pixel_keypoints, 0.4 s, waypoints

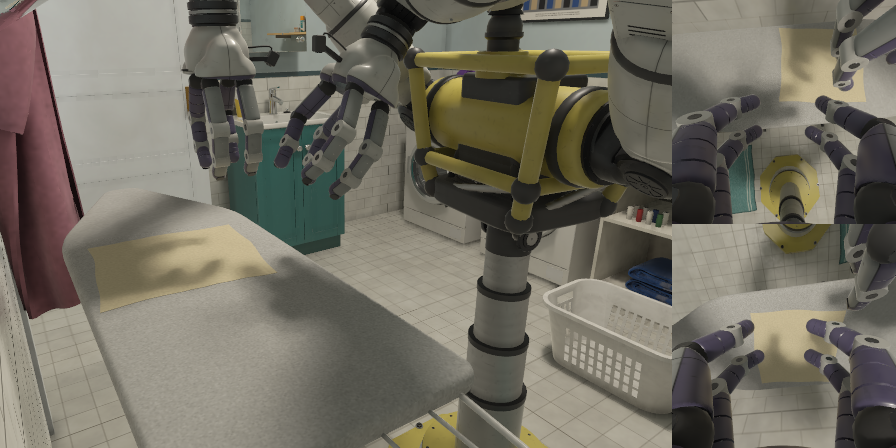R -206 -121 973, 2 94 34, 46 29 -84, 85, tips 29 -61 234, 29 50 235, -29 50 235, -29 -50 235. L -41 -90 878, -49 87 2, -46 -28 84, 91, tips 29 64 235, 29 -52 235, -29 -52 235, -29 52 235. Camera 1253, -1 -94 -33

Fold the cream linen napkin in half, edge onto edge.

R360328473362421459371433488t500519500i500481500m500481500r500519500 L496352534445425505462439543t500479500i500520500m500520500r500480500
